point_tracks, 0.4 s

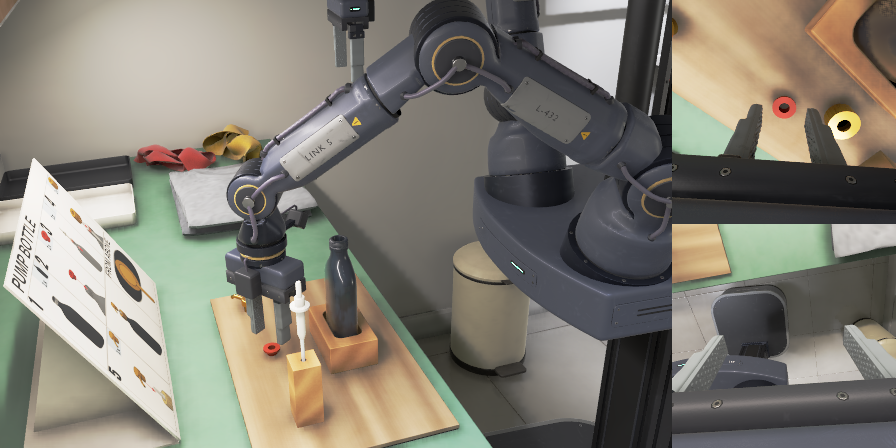R 22 -276 1242, 4 90 43, -22 -41 88, 110. L -96 154 1036, 4 90 43, 80 23 -56, 40. Base. Camera 633, -4 -90 -43
0: (345.7, -4.9, 1.190)
1: (357.0, 74.4, 1.185)
2: (339.4, 58.4, 1.299)
10: (262.3, 256.1, 0.984)
11: (284.8, 334.7, 1.019)
12: (254.4, 321.9, 1.052)
base: (0.000, 0.000, 0.000)

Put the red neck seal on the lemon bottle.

0: (345.6, -4.8, 1.190)
1: (356.8, 74.5, 1.185)
2: (339.3, 58.5, 1.299)
10: (263.3, 269.0, 0.992)
11: (285.7, 346.6, 1.027)
12: (255.3, 333.5, 1.061)
